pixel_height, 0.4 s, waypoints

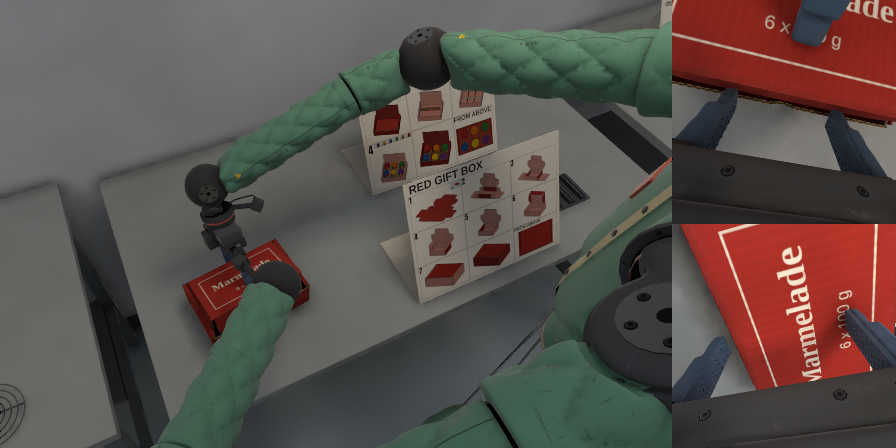R -182 983 622, 23 91 -35, 50 -42 -75, 110. L -116 984 522, -19 94 28, 83 0 56, 84. Base. Camera 1076, 3 80 61, 100 -4 0

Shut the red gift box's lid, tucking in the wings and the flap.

R237267093500500500500 L265309095500500500500 B500500500
